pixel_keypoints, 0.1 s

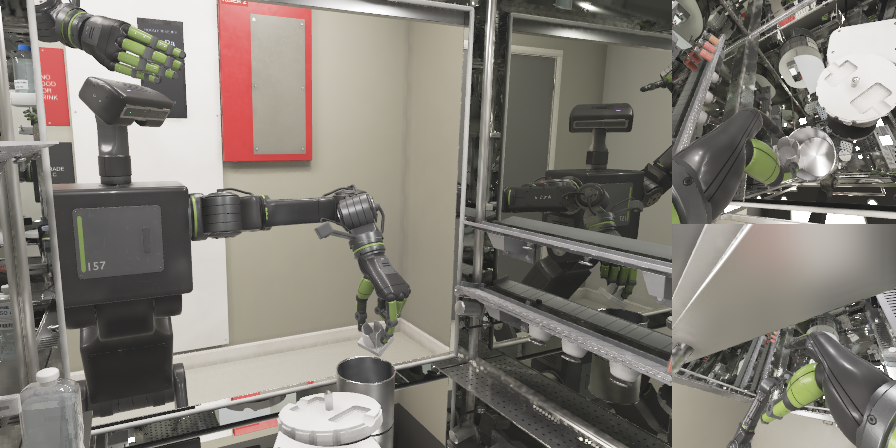R -270 -278 802, 85 24 47, 39 32 -86, 96, tips 15 -12 123, 21 106 124, 4 106 125, -13 107 122, -28 104 102. L 69 195 880, -17 97 19, -69 -25 68, 24, tips 16 -20 124, 14 -72 126, 7 -45 63, -10 -43 56, -22 -42 51. Camera 1359, 0 -99 -17

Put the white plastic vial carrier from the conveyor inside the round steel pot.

R260202500334248500341250500 L533568473519657480531666492t501488498i502512498m500500500r500500500l501501501
